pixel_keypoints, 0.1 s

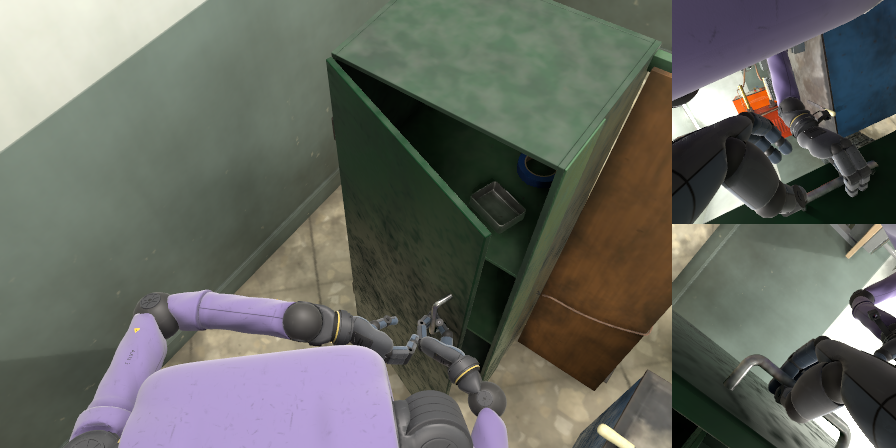R 210 198 1239, 10 -82 57, -99 -4 12, 0, tips 17 41 102, 26 44 106, 7 44 106. L 126 208 1127, 75 -25 61, -60 -65 48, 39, tips 17 -13 105, 26 -67 106, 7 -67 106. Camera 2031, -8 -54 -84

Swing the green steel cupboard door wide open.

R598723497602642497593641497t503515492i500486492m500493496 L519695499553642501575679498t500500500i500500500m500500500
